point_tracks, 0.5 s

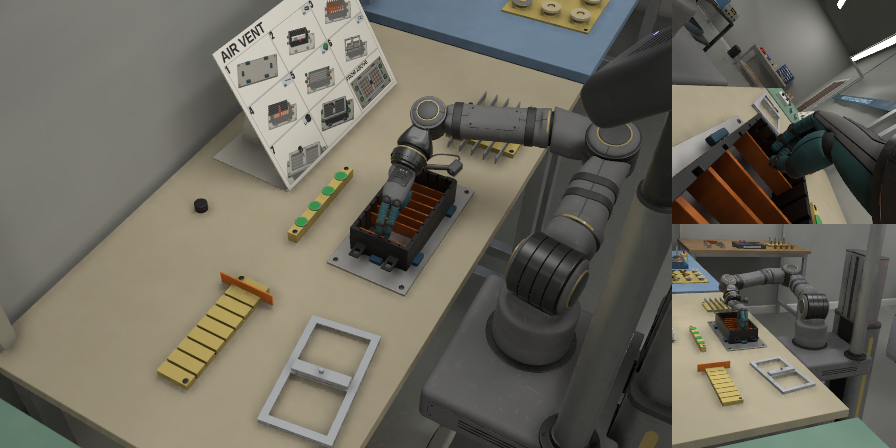R 87 12 1396, -27 87 41, -39 29 -88, 4, tips 13 31 104, 20 48 105, 6 46 106. Base. Camera 1922, -2 -70 -71
0: (405.0, 168.1, 1.347)
1: (386.5, 227.6, 1.406)
2: (382.0, 231.6, 1.386)
3: (0.013, 0.031, 0.104)
4: (0.020, 0.048, 0.105)
5: (0.006, 0.046, 0.106)
base: (0.000, 0.000, 0.000)

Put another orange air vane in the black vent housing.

0: (405.6, 162.7, 1.339)
1: (387.4, 222.6, 1.399)
2: (382.3, 227.1, 1.376)
3: (0.013, 0.029, 0.104)
4: (0.020, 0.049, 0.105)
5: (0.005, 0.050, 0.105)
